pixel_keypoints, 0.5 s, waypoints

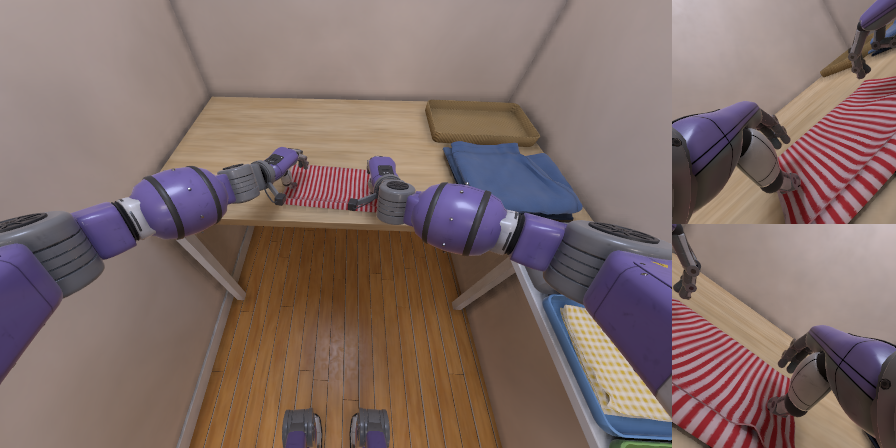R 103 -120 672, 1 13 99, 1 -99 13, 45, tips 15 17 124, 24 77 125, 6 77 125, -10 41 66. L -108 -142 687, 20 17 96, -37 92 -9, 45, tips 15 -17 124, 24 -77 126, 7 -77 125, -10 -40 66. Base. Head 0 54. Camera 1315, 0 -58 -81

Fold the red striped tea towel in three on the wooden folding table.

R542416514t500500500i500500500m501500499r500500500 L445402512i499499500r500501500 B500500500 E500500
